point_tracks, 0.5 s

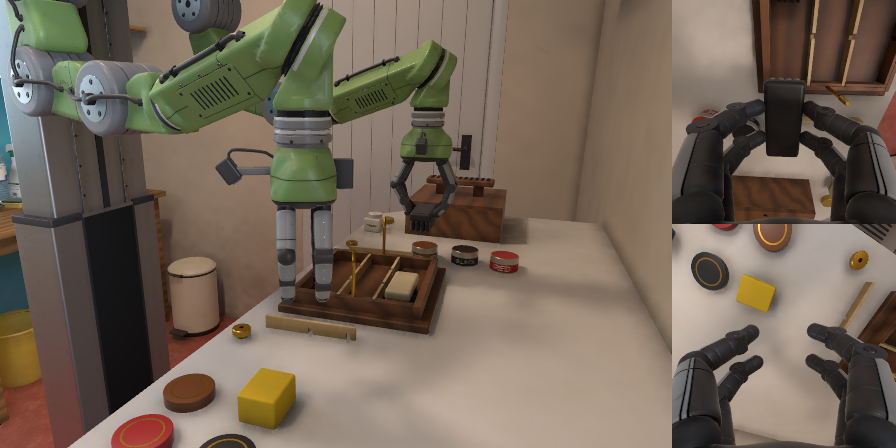R -35 61 529, -1 97 26, -9 -26 96, 47, tips 19 -32 146, 18 31 146, -18 32 147, -18 -31 146. L 167 -32 892, 0 97 26, -95 -8 31, 36, tips 18 25 146, 18 -26 146, -18 -27 146, -18 25 146. Base. Camera 333, 0 -97 -26
0: (302.3, 171.5, 0.497)
1: (304.3, 289.1, 0.496)
2: (302.9, 266.9, 0.561)
3: (0.019, -0.032, 0.146)
4: (0.018, 0.031, 0.146)
5: (-0.018, 0.032, 0.147)
6: (-0.018, -0.031, 0.146)
10: (425.7, 142.5, 0.861)
11: (408.0, 205.2, 0.901)
12: (437.5, 207.2, 0.884)
13: (0.018, 0.025, 0.146)
14: (0.018, -0.026, 0.146)
15: (-0.018, -0.027, 0.146)
16: (-0.018, 0.025, 0.146)
base: (0.000, 0.000, 0.000)

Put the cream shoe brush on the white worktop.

0: (345.2, 156.2, 0.550)
1: (357.6, 261.7, 0.552)
2: (332.3, 245.4, 0.612)
4: (0.018, 0.033, 0.146)
6: (-0.018, -0.033, 0.146)
10: (420.9, 143.2, 0.943)
11: (408.4, 200.8, 0.981)
12: (428.1, 202.1, 0.968)
13: (0.018, 0.019, 0.144)
14: (0.018, -0.016, 0.144)
15: (-0.018, -0.017, 0.144)
16: (-0.018, 0.015, 0.143)
